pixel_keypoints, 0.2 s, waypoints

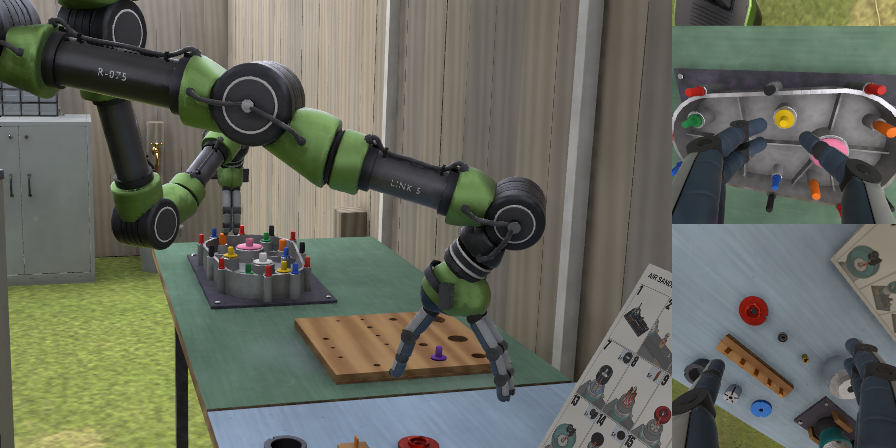R 149 198 1210, -3 98 20, 90 11 -42, 126, tips 0 -75 146, 12 74 147, -12 74 147. L -244 5 2137, -2 99 12, -20 -12 97, 34, tips 0 25 146, 12 -27 147, -12 -26 147. Base. Camera 567, 3 -98 -20

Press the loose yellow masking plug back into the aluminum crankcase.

R618592500 L394432501393507499395511503t500496499i500504500m500503500 B500500500
